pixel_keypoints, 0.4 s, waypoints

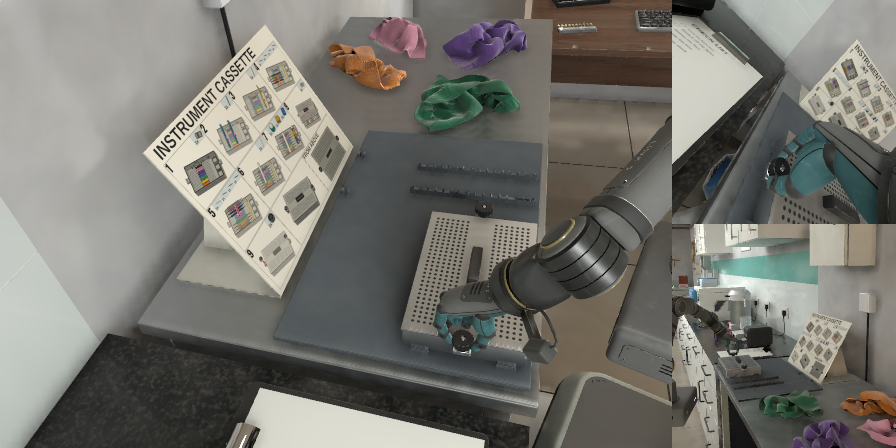R 160 150 679, 11 74 67, -86 -27 44, 12, tips 10 22 104, 13 56 105, 5 37 53. Base. Camera 642, -11 -74 -67

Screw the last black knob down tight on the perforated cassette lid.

R629581500629680502617668499t505514497i501488496m500501499 B500500500
